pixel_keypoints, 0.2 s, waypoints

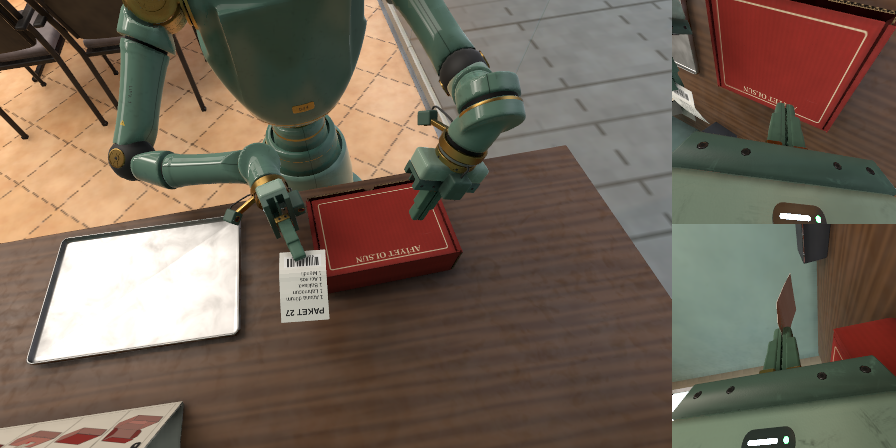R -63 50 582, 42 78 -47, 5 50 87, 0. L 143 -21 608, -27 63 73, 94 1 34, 1. Base. Camera 1482, -5 -50 -86

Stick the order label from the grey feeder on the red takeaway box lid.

R444447511469519509470529516 L616401500587480502574480499 B500500500
